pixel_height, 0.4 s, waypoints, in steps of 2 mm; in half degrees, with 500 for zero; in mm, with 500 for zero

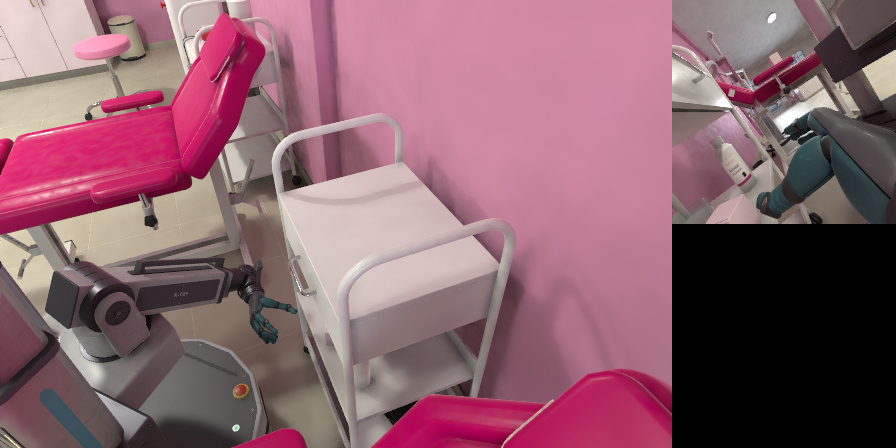R -213 994 792, 89 17 -42, -38 -23 -90, 90, tips 15 -5 122, 21 99 120, 4 100 123, -13 101 120, -28 98 100. Camera 1453, -4 63 77, 100 7 0

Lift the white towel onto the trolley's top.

R288344176500500500501t500500500i500500500m500500500r500499500l500500500
